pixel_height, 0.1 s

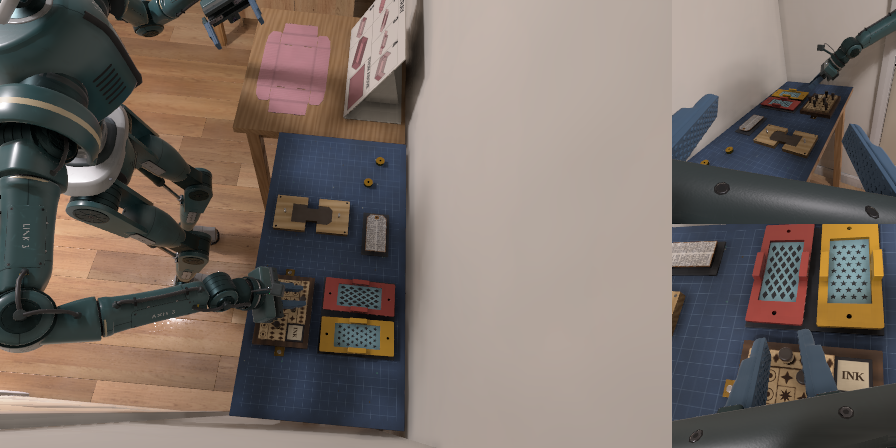R -40 908 240, 70 69 15, 21 0 -98, 26. L -202 684 837, 42 7 -91, -86 34 -37, 110. Base. Camera 1016, 5 90 43, 100 -5 0

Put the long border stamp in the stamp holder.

R289301142500500500520 L237030332 B500500500
